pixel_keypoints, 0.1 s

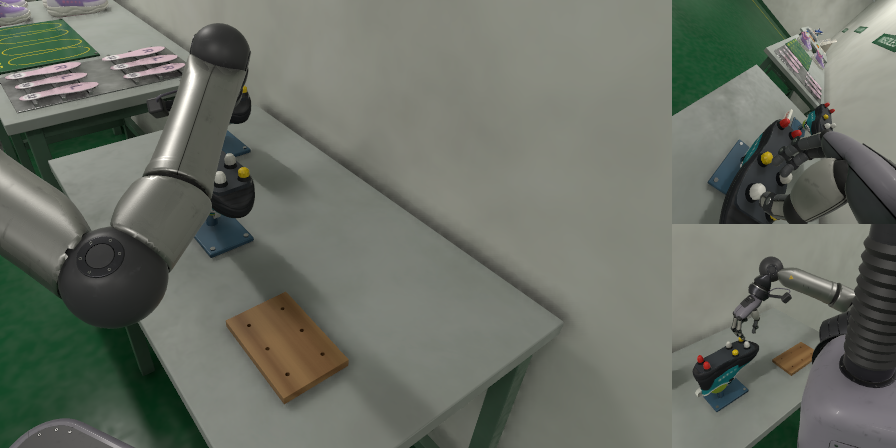R -192 -109 780, -1 80 60, -43 -55 72, 27, tips 11 20 104, 21 60 105, 5 58 105, -9 35 49. Base. Camera 619, 2 -80 -61

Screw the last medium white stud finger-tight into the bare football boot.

R352228454375364457353342459t501493501i498507500m500508499r501499505 B500500500
